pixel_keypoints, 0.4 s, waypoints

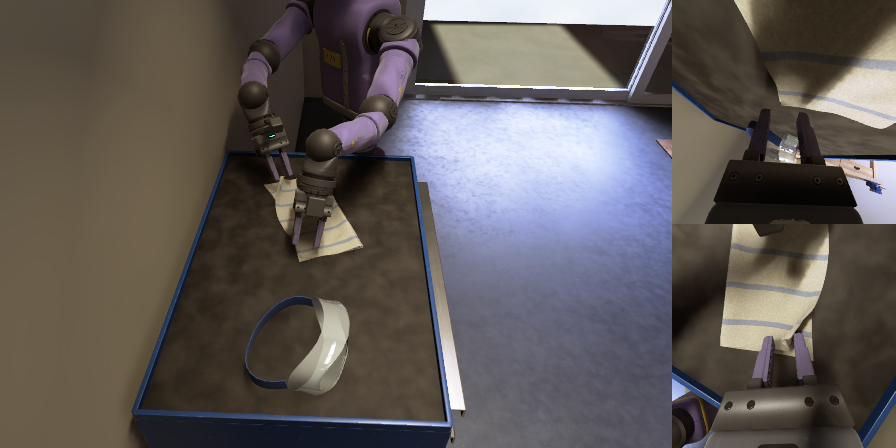R -121 -113 1092, 33 93 15, -83 36 -42, 22. L -56 29 930, -19 96 21, 97 15 21, 30. Camera 1640, 1 -75 -67

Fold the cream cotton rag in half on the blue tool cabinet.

R429289470461363494429380478 L489369458503467482457462475
